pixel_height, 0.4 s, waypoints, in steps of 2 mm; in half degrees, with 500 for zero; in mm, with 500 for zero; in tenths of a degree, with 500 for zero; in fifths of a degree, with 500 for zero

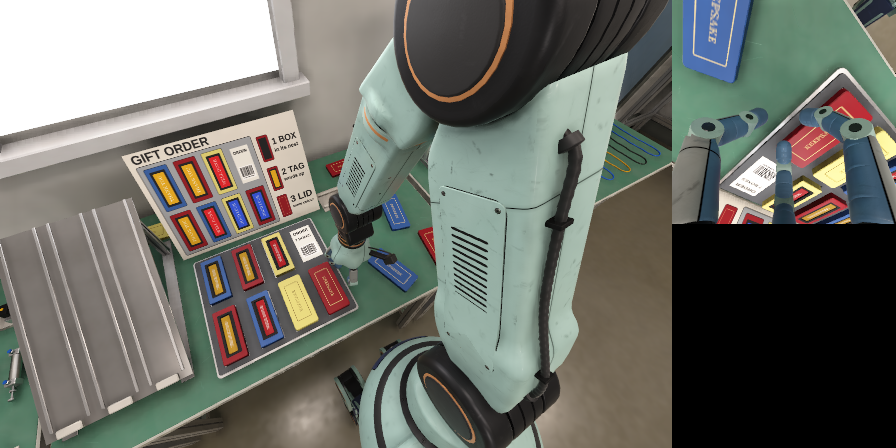R 32 634 293, -1 100 0, -78 -1 -62, 38, tips 0 -28 147, 23 13 147, -23 13 147. Base. Head -28 56. Camera 1516, 0 83 56, 100 0 0

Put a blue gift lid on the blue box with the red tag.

R380263438501487499525t500490500i509506500m491506500
